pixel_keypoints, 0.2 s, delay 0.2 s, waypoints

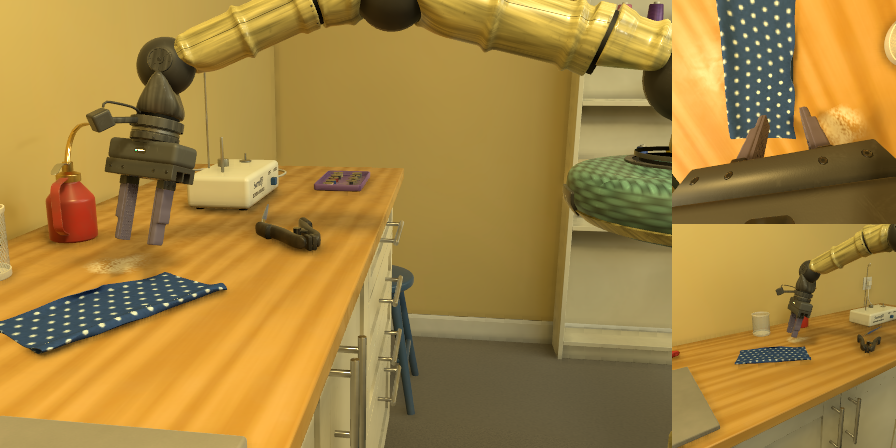R -258 12 902, -15 99 -2, -90 -13 41, 44. Camera 293, 0 -97 -23

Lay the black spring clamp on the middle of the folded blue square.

R344368540357500543313493535
